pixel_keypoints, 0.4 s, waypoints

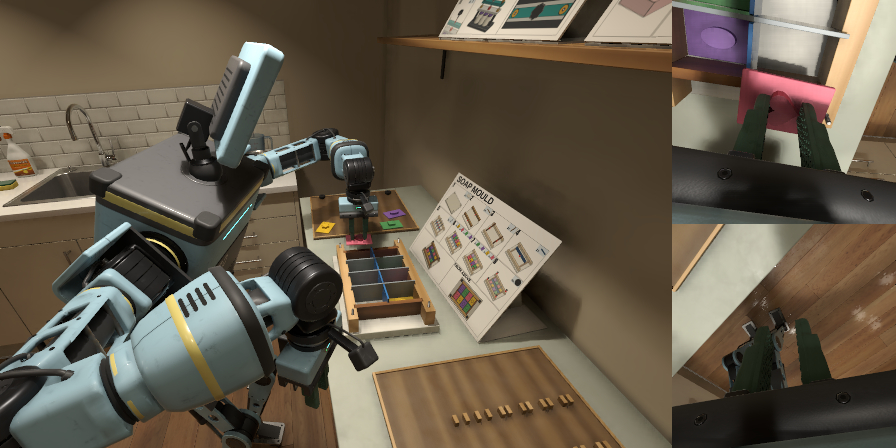R -29 252 520, 4 87 49, -38 47 -80, 22. L 69 34 1043, 4 87 50, -100 5 0, 26. Base. Camera 674, -4 -87 -49

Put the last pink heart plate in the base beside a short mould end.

R474662500486729500474764500 L522478480519532480526531481 B500500500
